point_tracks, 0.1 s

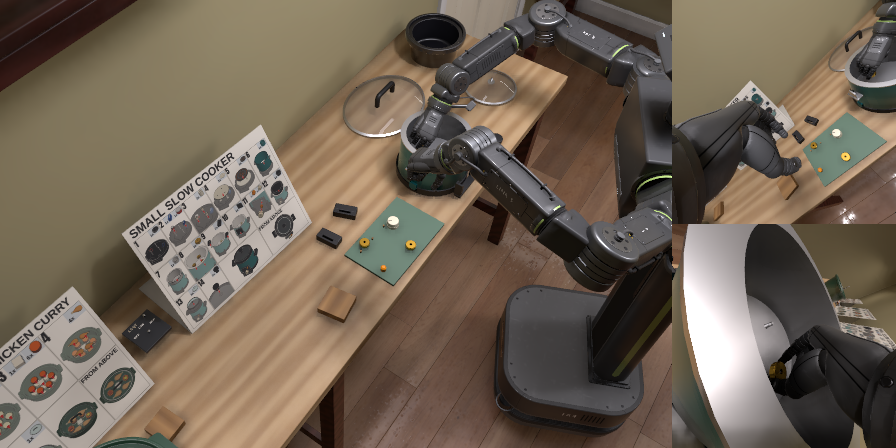R 232 -207 1821, -25 50 83, -37 74 -56, 12, tips 11 21 105, 14 54 105, 6 37 58, -8 35 52, -18 34 46. L 189 -92 1420, 1 60 80, 76 52 -40, 20, tips 13 -17 104, 13 -62 105, 6 -37 62, -9 -34 55, -19 -34 49. Base. Camera 1399, 0 -60 -80
0: (437.2, 118.8, 1.722)
1: (422.3, 142.8, 1.830)
2: (418.8, 150.8, 1.812)
3: (0.011, 0.021, 0.105)
4: (0.014, 0.054, 0.105)
5: (0.006, 0.037, 0.058)
6: (-0.008, 0.035, 0.052)
7: (-0.018, 0.034, 0.046)
10: (430.1, 139.9, 1.324)
11: (432.0, 184.1, 1.412)
12: (416.7, 174.9, 1.428)
13: (0.013, -0.017, 0.104)
14: (0.013, -0.062, 0.105)
15: (0.006, -0.037, 0.062)
16: (-0.009, -0.034, 0.055)
17: (-0.019, -0.034, 0.049)
base: (0.000, 0.000, 0.000)

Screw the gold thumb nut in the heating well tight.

0: (437.4, 118.7, 1.721)
1: (422.6, 142.5, 1.830)
2: (418.8, 151.1, 1.811)
3: (0.015, 0.018, 0.105)
4: (0.012, 0.058, 0.105)
5: (0.006, 0.037, 0.057)
10: (430.2, 140.0, 1.324)
11: (432.1, 184.1, 1.412)
12: (416.9, 174.9, 1.428)
13: (0.014, -0.016, 0.104)
14: (0.014, -0.061, 0.105)
17: (-0.018, -0.034, 0.049)
